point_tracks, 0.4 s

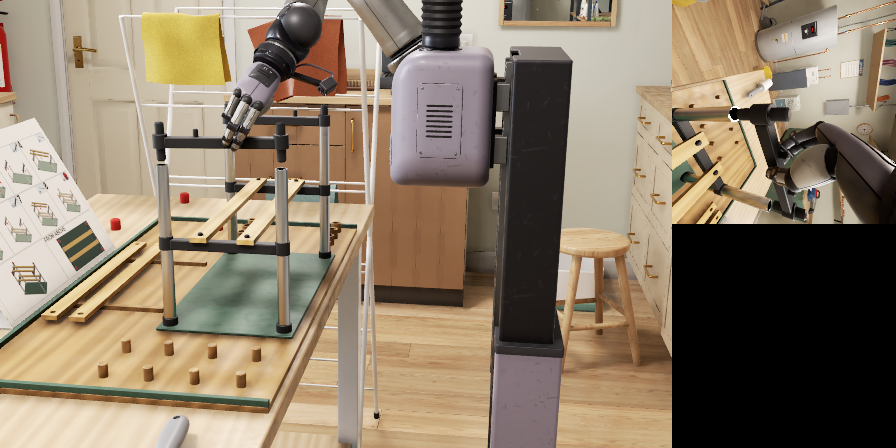R -147 -122 1333, -51 82 27, -13 23 -96, 12, tips 12 28 105, 20 52 106, 5 52 105, -9 36 47. Base. Camera 556, 0 -96 -27
0: (274.3, 66.9, 1.301)
1: (236.3, 137.0, 1.348)
2: (231.2, 140.1, 1.318)
3: (0.012, 0.028, 0.105)
4: (0.020, 0.052, 0.106)
5: (0.005, 0.052, 0.105)
6: (-0.009, 0.036, 0.047)
base: (0.000, 0.000, 0.000)

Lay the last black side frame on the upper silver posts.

0: (277.0, 72.8, 1.303)
1: (237.0, 142.3, 1.345)
2: (233.5, 144.3, 1.326)
3: (0.012, 0.039, 0.102)
4: (0.019, 0.047, 0.104)
5: (0.005, 0.046, 0.103)
